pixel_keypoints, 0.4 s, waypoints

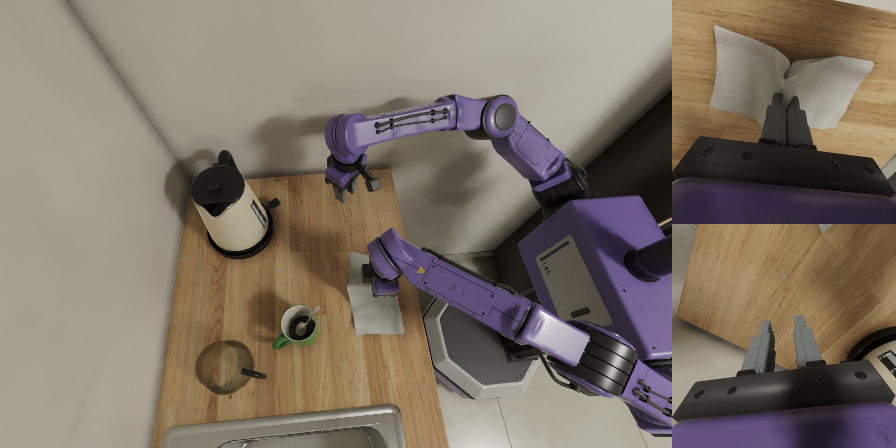R 23 -80 822, 0 46 89, -64 68 -36, 26. L 100 147 774, -1 45 89, 5 89 -45, 6. Camera 1724, 0 -46 -89

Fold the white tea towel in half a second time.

R510407500 L554559394545583419544571413
